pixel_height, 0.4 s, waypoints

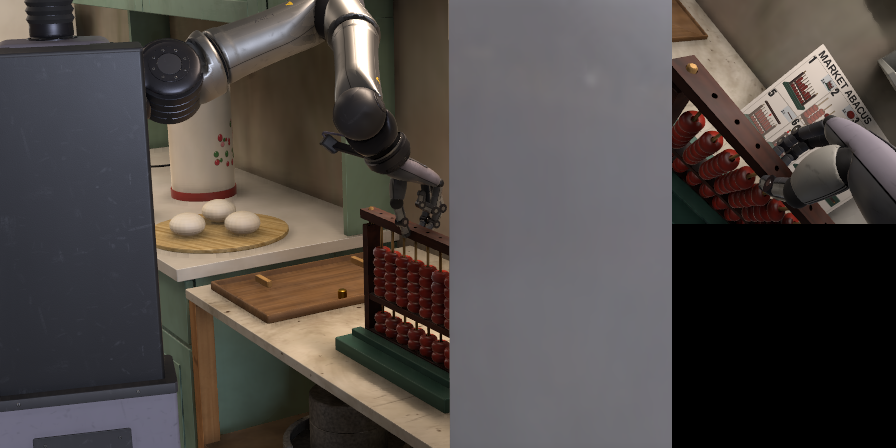R 101 409 1535, 1 100 1, 85 -1 52, 19, tips 12 23 104, 20 55 105, 5 54 105, -8 37 47. Base. Camera 628, -1 25 97, 100 3 0

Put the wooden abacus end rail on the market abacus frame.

R415231213500500500485t501521493i499489496m500489496r500500500 B500500500
